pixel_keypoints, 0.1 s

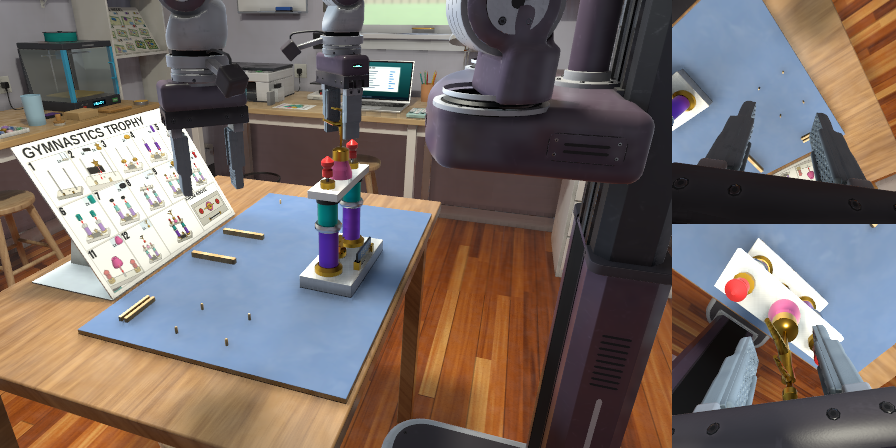R 10 -168 846, 0 91 41, -50 -35 79, 53. L -157 -55 611, 0 92 40, -90 17 -39, 53. Base. Camera 471, 0 -92 -40

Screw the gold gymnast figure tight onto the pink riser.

R505248500521365483489348516 L365288500346440500404428500 B500500500
